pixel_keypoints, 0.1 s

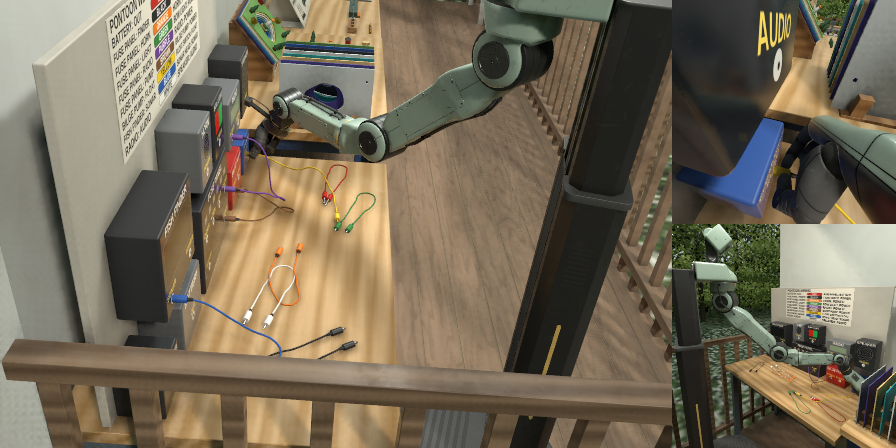R -248 -200 1989, -51 77 37, 9 -38 92, 1, tips 21 41 129, 24 68 132, 8 54 76, -14 52 67. Base. Camera 964, 6 -84 -54

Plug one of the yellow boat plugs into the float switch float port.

R434347500414400498415396502t500499499i500501499m500500501r500500501
